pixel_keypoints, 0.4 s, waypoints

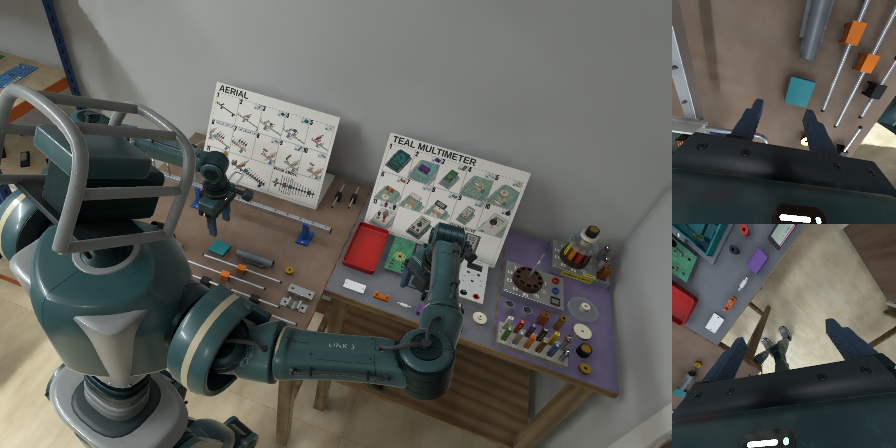R 199 177 1091, -11 70 71, 58 62 -52, 110. L -328 1 1327, -12 69 71, -38 63 -68, 56. Base. Camera 1056, 11 -70 -71

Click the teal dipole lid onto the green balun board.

R598563500 L381479510376537509391511509
